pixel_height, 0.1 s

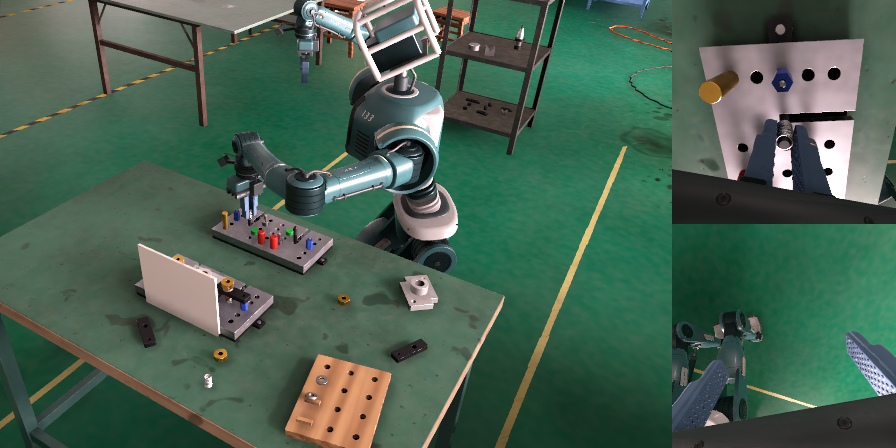R -67 737 1979, 0 100 0, -9 0 100, 110. L -188 931 1409, 0 100 0, 72 0 70, 15. Base. Camera 1003, 3 56 83, 100 -5 0

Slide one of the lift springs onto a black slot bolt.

R303071266 L248216055500500500485 B500500500
